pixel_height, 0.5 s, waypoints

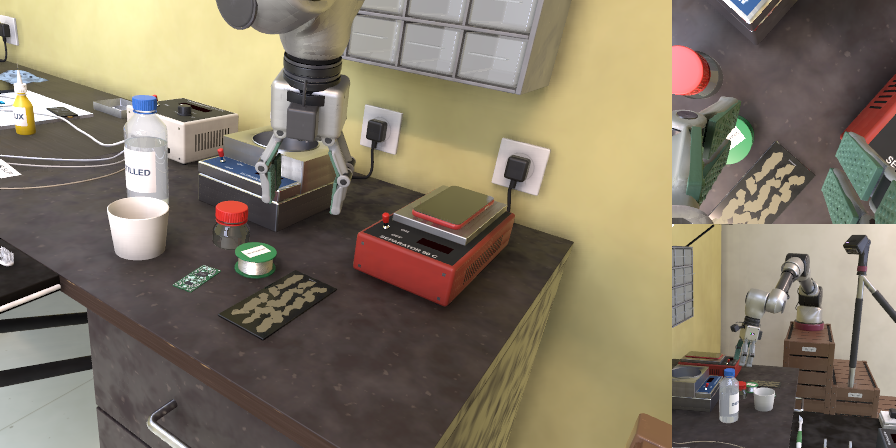R -12 242 637, 2 98 21, 99 1 -15, 74. Camera 355, 5 41 91, 99 -11 0

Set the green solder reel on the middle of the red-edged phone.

R257229058509483499500
